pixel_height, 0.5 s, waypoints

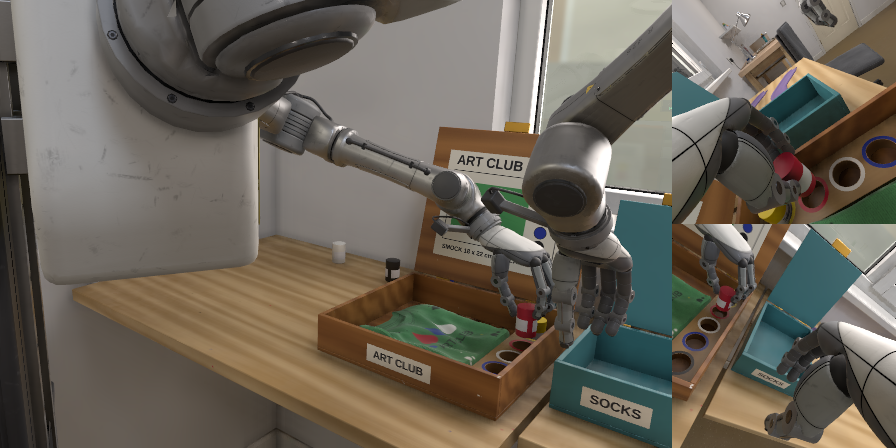R 307 294 665, 0 100 0, 75 0 66, 49, tips 13 18 134, 25 84 135, 7 83 135, -11 84 131. L 332 375 918, 18 97 -16, -74 24 62, 28, tips 15 -29 134, 26 -72 135, 6 -73 135, -11 -67 132. Base. Camera 471, 1 25 97, 100 -2 0

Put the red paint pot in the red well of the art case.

R576326177500500500501t500500500i500500500m500500500r500500500 L525318078501500500485t496487496i499506498m500505499r500500500 B500500500
